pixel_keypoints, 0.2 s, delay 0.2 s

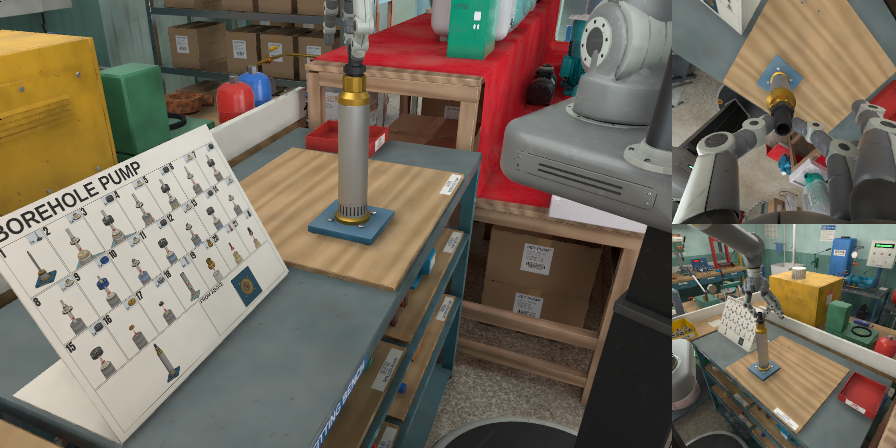R 34 -319 975, -1 86 51, -19 -50 84, 19, tips 0 -24 175, 30 96 175, 0 19 177, -30 108 171. Base. Camera 546, 0 -88 -47

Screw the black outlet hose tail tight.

R517134500514237508522233492t500510497i500499500m500489496r500500500 B500500500
